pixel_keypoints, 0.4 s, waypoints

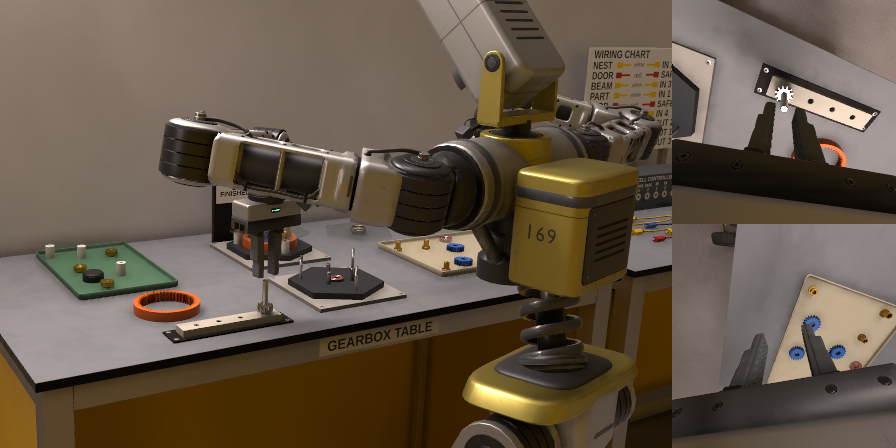R 291 -57 1824, -4 97 25, -89 -15 44, 40. L -119 75 1548, -4 97 25, -75 13 -64, 21. Base. Camera 1409, 4 -97 -25

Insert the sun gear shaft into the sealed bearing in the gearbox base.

R649367500 L431483504 B500500500
